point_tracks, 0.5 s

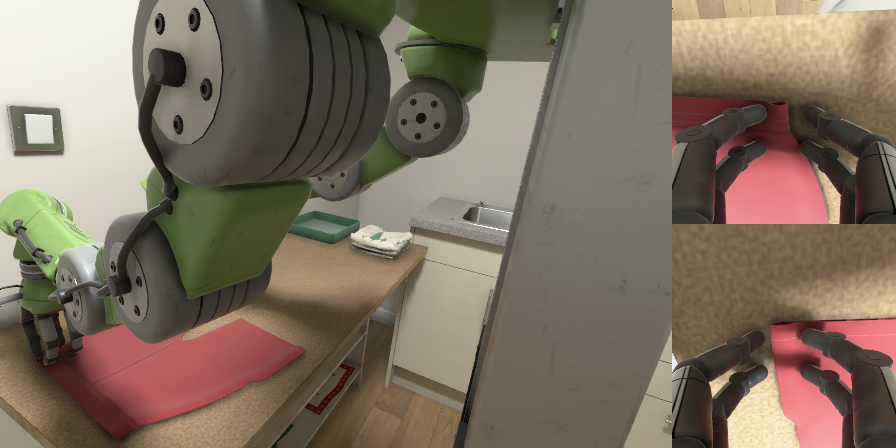R -440 161 913, -9 96 28, 84 23 -50, 31, tips 18 -24 146, 18 23 146, -18 23 146, -18 -24 147. L -517 229 649, -10 96 27, -85 -22 48, 31, tips 18 24 147, 18 -23 146, -18 -24 146, -18 24 147. Base. Camera 466, 10 -96 -28
0: (162.8, 241.5, 0.879)
1: (158.9, 282.1, 0.925)
2: (170.7, 288.3, 0.900)
3: (0.018, -0.024, 0.146)
4: (0.018, 0.023, 0.146)
5: (-0.018, 0.023, 0.146)
6: (-0.018, -0.024, 0.147)
10: (45.6, 288.3, 0.617)
11: (47.3, 342.2, 0.662)
12: (60.3, 353.2, 0.637)
13: (0.018, 0.024, 0.147)
14: (0.018, -0.023, 0.146)
15: (-0.018, -0.024, 0.146)
16: (-0.018, 0.024, 0.147)
base: (0.000, 0.000, 0.000)

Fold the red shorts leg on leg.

0: (163.9, 243.5, 0.879)
1: (163.4, 285.9, 0.918)
2: (168.2, 288.4, 0.907)
3: (0.018, -0.007, 0.141)
4: (0.018, 0.001, 0.139)
5: (-0.018, 0.001, 0.139)
6: (-0.018, 0.000, 0.139)
10: (46.8, 291.5, 0.617)
11: (49.9, 346.1, 0.660)
12: (60.3, 355.0, 0.640)
13: (0.018, 0.020, 0.146)
14: (0.018, -0.021, 0.146)
15: (-0.018, -0.021, 0.146)
16: (-0.018, 0.020, 0.146)
